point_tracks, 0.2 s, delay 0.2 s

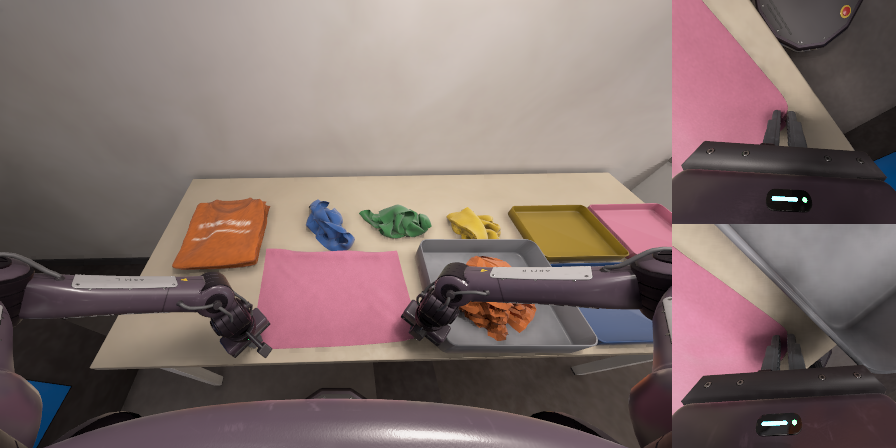R 233 318 704, 0 64 77, 74 52 -43, 10. L -230 336 689, 0 63 77, -67 57 -47, 9. Base. Head 0 50. Camera 758, 0 -64 -77
0: (426.5, 318.1, 0.611)
1: (410.1, 328.0, 0.710)
2: (419.0, 335.2, 0.697)
10: (242.3, 328.0, 0.596)
11: (250.6, 344.5, 0.682)
12: (259.1, 336.3, 0.696)
base: (0.000, 0.000, 0.000)
head: (0.000, 0.874)

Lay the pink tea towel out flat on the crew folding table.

0: (425.4, 317.6, 0.614)
1: (410.5, 328.8, 0.711)
2: (416.5, 333.7, 0.702)
10: (243.7, 327.4, 0.600)
11: (252.9, 342.8, 0.687)
12: (258.6, 337.3, 0.697)
